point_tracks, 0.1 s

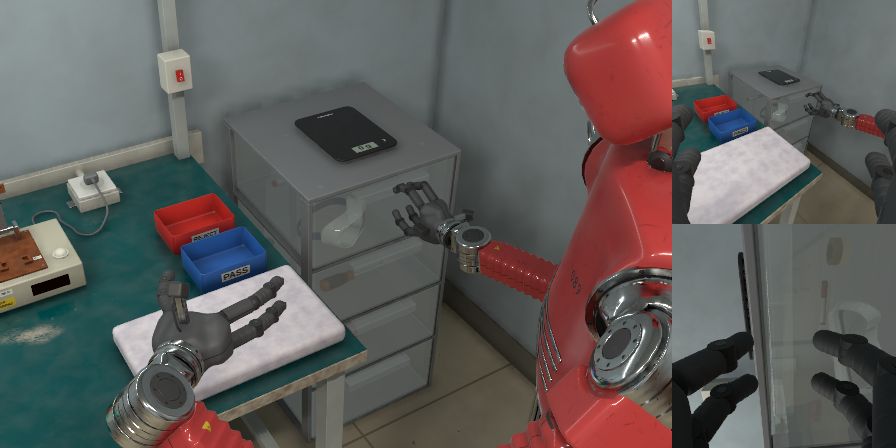R 151 -52 1801, -53 -44 73, 2 85 53, 42, tips 18 -29 147, 18 29 147, -18 29 147, -18 -29 147. L -149 91 1069, 20 -44 87, 98 4 -21, 126, tips 18 74 147, 18 -74 147, -18 -74 147, -18 74 147. Camera 1779, 2 -81 -59
0: (437.1, 223.3, 1.714)
1: (403.7, 187.1, 1.785)
2: (403.1, 211.4, 1.818)
3: (0.018, -0.029, 0.147)
4: (0.018, 0.029, 0.147)
5: (-0.018, 0.029, 0.147)
6: (-0.018, -0.029, 0.147)
10: (188.8, 344.6, 0.965)
11: (275.3, 295.3, 1.054)
12: (169.4, 288.9, 1.084)
13: (0.018, 0.074, 0.147)
14: (0.018, -0.074, 0.147)
15: (-0.018, -0.074, 0.147)
16: (-0.018, 0.074, 0.147)

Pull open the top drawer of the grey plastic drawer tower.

0: (427.2, 215.2, 1.736)
1: (394.5, 180.2, 1.808)
2: (394.2, 204.2, 1.840)
3: (0.018, -0.028, 0.147)
4: (0.018, 0.029, 0.146)
5: (-0.018, 0.029, 0.146)
6: (-0.018, -0.028, 0.147)
10: (188.6, 345.0, 0.965)
11: (275.1, 295.7, 1.054)
12: (169.3, 289.2, 1.084)
